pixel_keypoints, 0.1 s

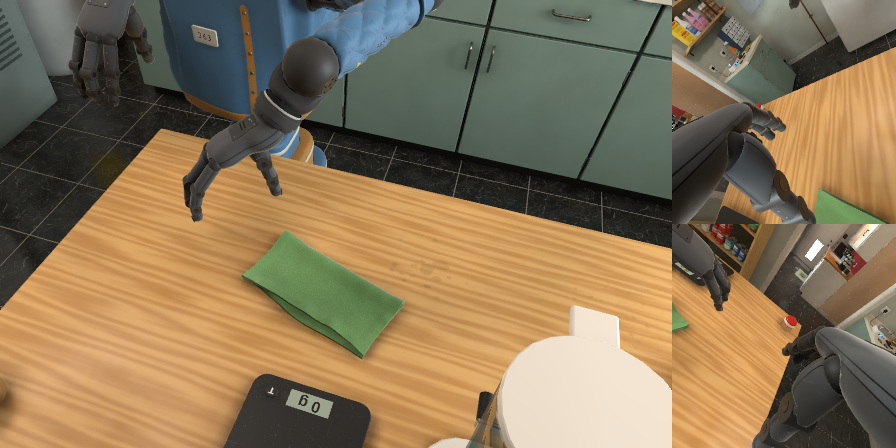R -322 -230 826, -3 67 74, -30 70 -65, 96, tips 17 -13 122, 29 106 124, 6 107 125, -18 107 121. L -147 -44 786, -5 77 64, 95 -15 26, 96, tips 17 13 122, 29 -106 123, 6 -107 125, -18 -107 121. Camera 716, 3 -67 -74

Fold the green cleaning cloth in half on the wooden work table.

done
